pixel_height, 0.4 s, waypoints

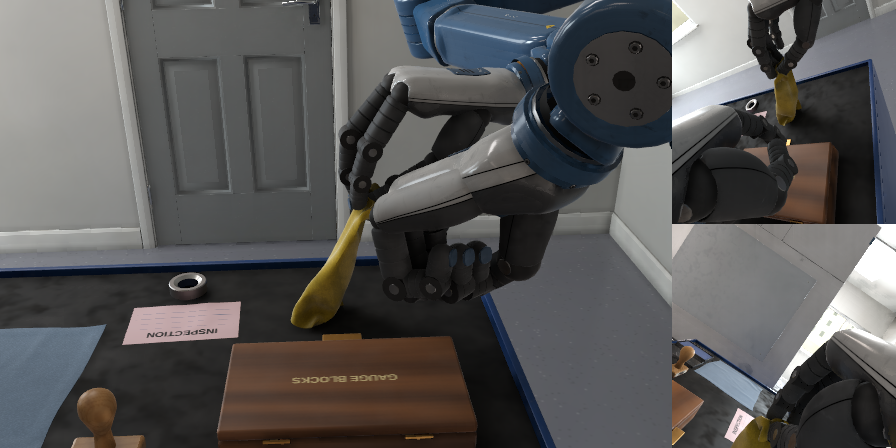R 31 305 709, -58 81 -12, -80 -59 -9, 0, tips 22 62 174, 31 80 178, 5 76 176, -17 74 172, -39 76 155. L 102 323 474, 1 100 -1, 59 -1 -81, 0, tips 47 -111 134, 41 -156 172, 8 -57 90, -14 -54 83, -31 -53 77. Camera 453, -1 43 90, 100 2 0

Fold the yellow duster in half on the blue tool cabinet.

R405155188503500472500t501515494i499486495m500497498l500500500 L474331131t500500500i500501500m500500500r501500500l500500500
